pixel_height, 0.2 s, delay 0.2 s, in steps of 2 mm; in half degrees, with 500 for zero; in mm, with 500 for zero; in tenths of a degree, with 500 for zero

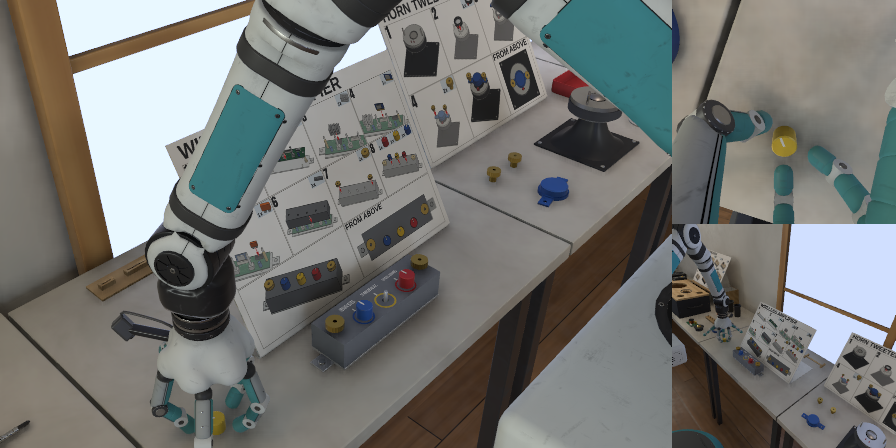R -141 682 566, 0 100 0, 94 0 35, 44, tips 0 -30 147, 113 -37 129, 18 24 147, -18 24 147, -113 -37 129. Base. Camera 1505, 0 58 81, 100 0 0

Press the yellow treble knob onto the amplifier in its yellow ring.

R214416409500500500489t500504500i501500500m497497500r502497500l500501500 B500500500
